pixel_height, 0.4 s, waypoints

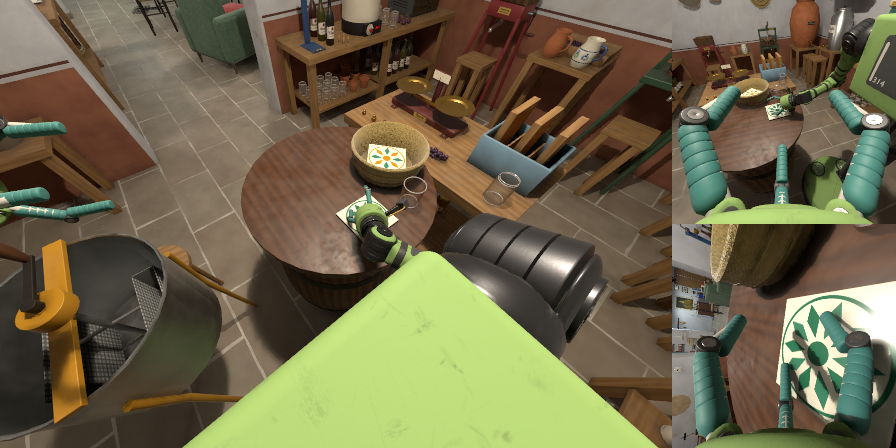R 89 555 444, -2 47 88, 88 43 -21, 89. L -305 194 197, 93 10 36, 36 -42 -83, 102. Camera 597, 0 83 55, 100 0 0

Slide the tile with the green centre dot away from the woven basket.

R350218035498516502501 L076175403500500500500
